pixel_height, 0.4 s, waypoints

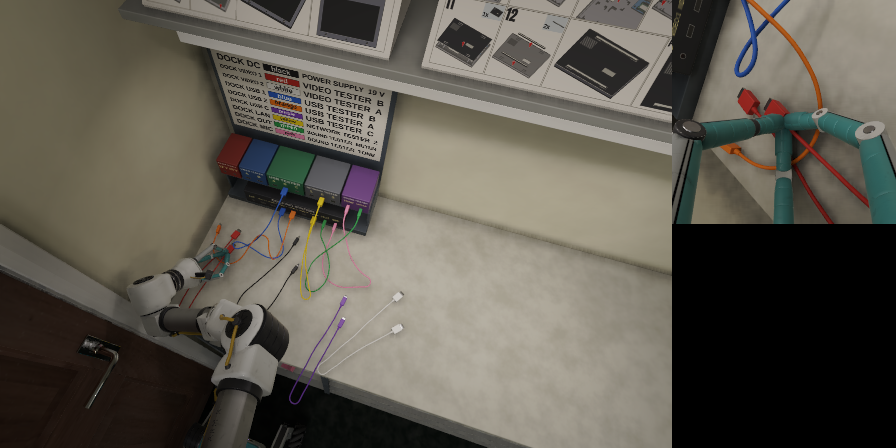R -332 1078 463, 37 67 64, -33 74 -58, 0, tips 0 -6 199, 5 3 200, -5 3 200. Base. Camera 1097, 1 88 47, 100 -1 0

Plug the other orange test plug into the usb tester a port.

R222251035500500500500t500504499i493497497m507497497 B500500500
